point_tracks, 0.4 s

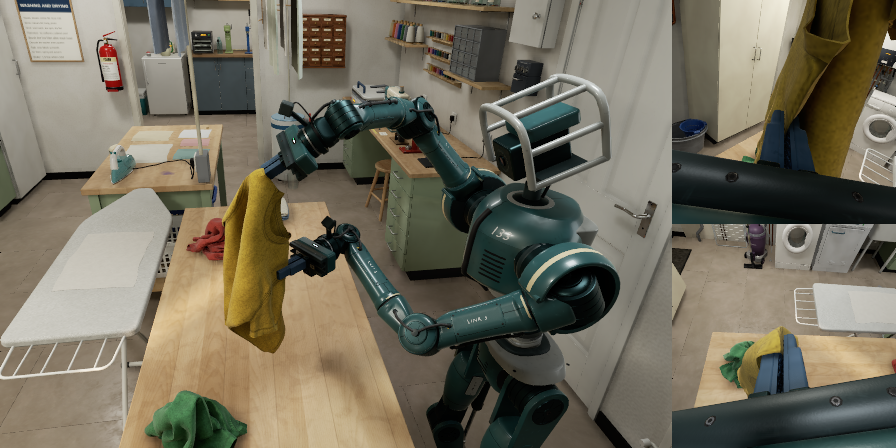R -158 -93 928, -83 52 19, -27 -67 69, 2. L -124 107 1015, -71 34 -62, -70 -34 63, 3. Base. Camera 1790, 2 -89 -46
0: (305.4, 144.1, 0.905)
1: (257.7, 180.5, 0.920)
2: (256.0, 173.8, 0.935)
10: (318.8, 251.2, 1.089)
11: (275.9, 269.5, 1.022)
12: (282.4, 273.6, 1.008)
base: (0.000, 0.000, 0.000)

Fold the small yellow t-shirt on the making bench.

0: (305.5, 144.1, 0.905)
1: (257.6, 180.1, 0.921)
2: (256.1, 174.1, 0.934)
10: (318.9, 251.2, 1.089)
11: (276.2, 269.7, 1.022)
12: (282.2, 273.5, 1.009)
